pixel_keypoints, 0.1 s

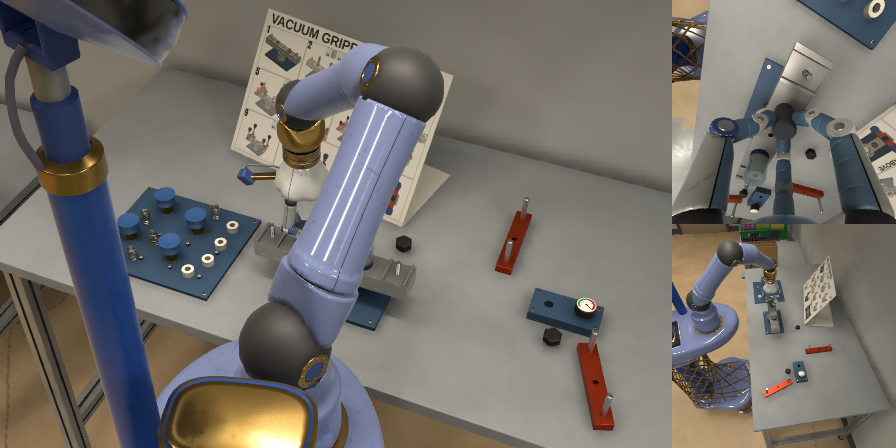R -55 6 1473, -1 73 68, 45 -60 66, 23, tips 0 -19 146, 17 9 147, -18 10 146. Base. Camera 1145, 1 -73 -68

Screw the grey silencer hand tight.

R465421500460508505474498495t500509496i486495493m512492494
